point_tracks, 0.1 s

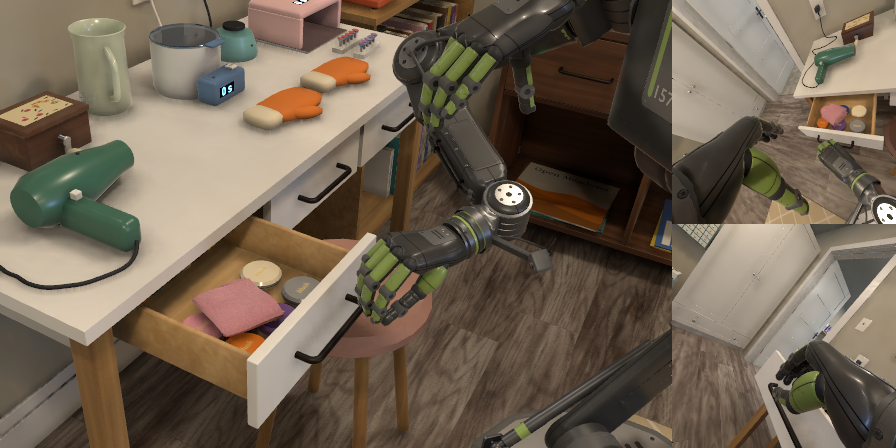R 60 115 941, -57 81 15, -63 -31 -71, 9, tips 15 35 124, 21 59 125, 4 59 126, -12 60 122, -28 62 109. L 153 -125 789, -5 83 55, 96 -11 27, 96, tips 15 12 123, 21 -106 124, 4 -106 125, -13 -107 122, -28 -104 102. Camera 706, 5 -83 -55
0: (437.0, 237.0, 0.923)
1: (388.4, 315.2, 0.952)
2: (374.9, 310.0, 0.931)
3: (0.015, 0.035, 0.124)
4: (0.021, 0.059, 0.125)
5: (0.004, 0.059, 0.126)
6: (-0.012, 0.060, 0.122)
7: (-0.028, 0.062, 0.109)
10: (497.3, -6.5, 0.723)
11: (525.8, 102.4, 0.804)
12: (427.7, 110.0, 0.773)
13: (0.015, 0.012, 0.123)
14: (0.021, -0.106, 0.124)
15: (0.004, -0.106, 0.125)
16: (-0.013, -0.107, 0.122)
17: (-0.028, -0.104, 0.102)

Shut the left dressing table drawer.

0: (426.3, 266.9, 0.953)
1: (378.9, 341.4, 0.982)
2: (365.4, 336.7, 0.961)
3: (0.015, 0.034, 0.124)
4: (0.021, 0.060, 0.126)
6: (-0.012, 0.060, 0.121)
10: (497.2, -6.6, 0.723)
11: (525.7, 102.3, 0.804)
12: (427.6, 109.9, 0.774)
